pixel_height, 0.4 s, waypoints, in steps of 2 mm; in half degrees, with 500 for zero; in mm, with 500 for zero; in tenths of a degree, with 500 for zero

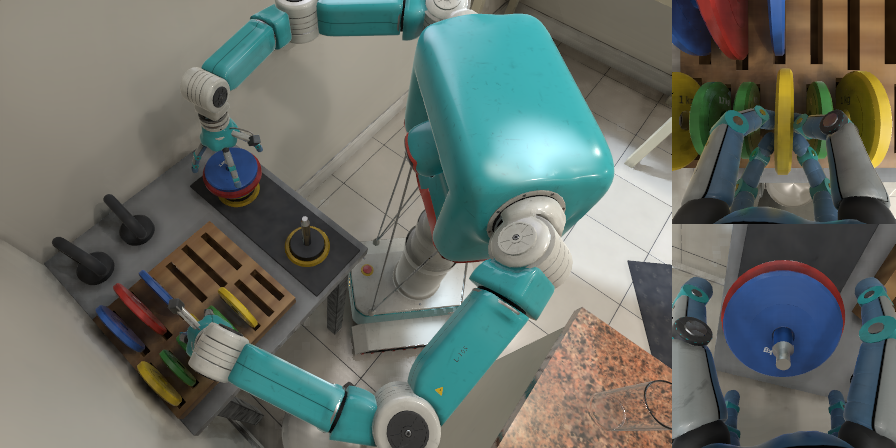R -241 791 593, -1 100 -1, -91 -1 -41, 126, tips 0 -78 120, 78 0 120, 0 78 120, -78 0 120. L -242 821 191, -37 87 33, 1 -35 94, 15, tips 0 12 121, 14 0 122, 0 -16 122, -15 0 122. Base. Camera 1670, 2 88 47, 100 -2 0

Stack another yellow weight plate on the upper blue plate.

R224152464487500511500t500507503i495500503m500495503r505500503 L201329440501500501485t500480486i470500476m500532476r531500477 B500500500
